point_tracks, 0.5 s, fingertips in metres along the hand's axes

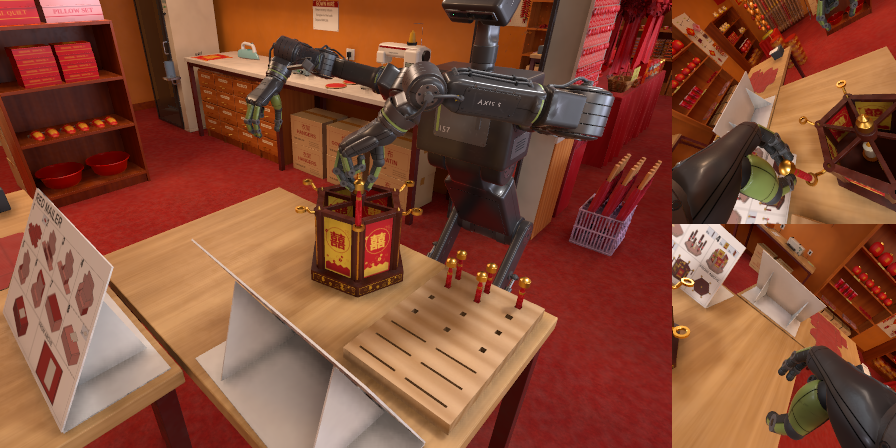R -192 -263 1177, 1 87 48, -69 35 -63, 53, tips 15 13 124, 24 80 125, 6 81 125, -10 41 66, -22 39 60. L 47 -80 831, 0 86 52, 98 12 -19, 15, tips 14 -32 124, 24 -62 125, 6 -62 125, -10 -43 56, -22 -42 51. Base. Camera 626, 0 -87 -50
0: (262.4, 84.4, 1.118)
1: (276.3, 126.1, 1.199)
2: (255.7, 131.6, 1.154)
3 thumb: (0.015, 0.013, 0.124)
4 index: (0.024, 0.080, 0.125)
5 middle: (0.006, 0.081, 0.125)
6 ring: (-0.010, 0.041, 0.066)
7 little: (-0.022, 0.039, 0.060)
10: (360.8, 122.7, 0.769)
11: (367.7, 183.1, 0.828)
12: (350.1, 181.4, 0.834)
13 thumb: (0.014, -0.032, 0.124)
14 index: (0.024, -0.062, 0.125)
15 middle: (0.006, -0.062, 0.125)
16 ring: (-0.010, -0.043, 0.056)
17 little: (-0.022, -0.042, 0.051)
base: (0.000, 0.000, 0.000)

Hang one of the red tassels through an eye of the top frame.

0: (262.5, 84.3, 1.118)
1: (276.4, 126.1, 1.200)
2: (255.7, 131.6, 1.154)
4 index: (0.024, 0.081, 0.125)
7 little: (-0.021, 0.039, 0.059)
10: (360.7, 128.1, 0.773)
11: (364.0, 187.5, 0.833)
12: (353.7, 186.4, 0.837)
13 thumb: (0.015, -0.044, 0.120)
14 index: (0.023, -0.055, 0.123)
15 middle: (0.006, -0.056, 0.122)
17 little: (-0.021, -0.042, 0.051)
